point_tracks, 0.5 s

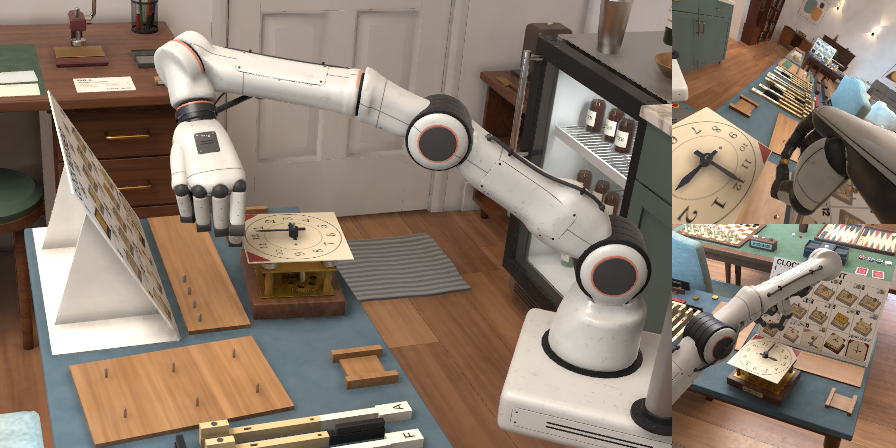R -166 29 1677, 5 90 42, 26 40 -88, 1, tips 25 49 154, 26 80 157, 10 64 89, -14 60 80, -31 60 73. Base. Camera 913, 7 -89 -45
0: (222.1, 170.6, 1.626)
1: (228.4, 238.4, 1.687)
2: (230.8, 243.9, 1.668)
3: (0.025, 0.049, 0.154)
4: (0.026, 0.080, 0.157)
5: (0.010, 0.064, 0.089)
6: (-0.014, 0.060, 0.080)
7: (-0.031, 0.060, 0.073)
base: (0.000, 0.000, 0.000)

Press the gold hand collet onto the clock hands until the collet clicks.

0: (262.9, 127.7, 1.671)
1: (268.1, 196.2, 1.728)
2: (268.0, 200.9, 1.709)
3: (0.026, 0.057, 0.151)
4: (0.028, 0.072, 0.153)
6: (-0.014, 0.060, 0.079)
